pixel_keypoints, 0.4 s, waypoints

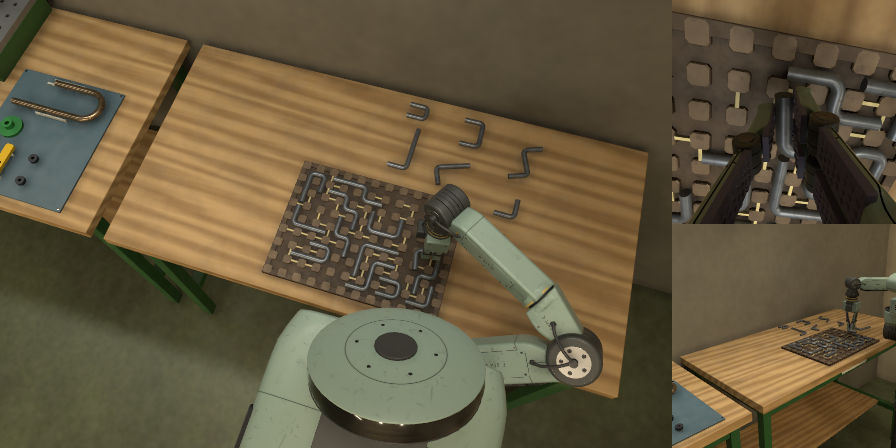R 228 62 1340, 3 39 92, -14 91 -38, 13. Base. Camera 1332, -3 -39 -92

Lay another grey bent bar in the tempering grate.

R592515508587537506585549510 B500500500
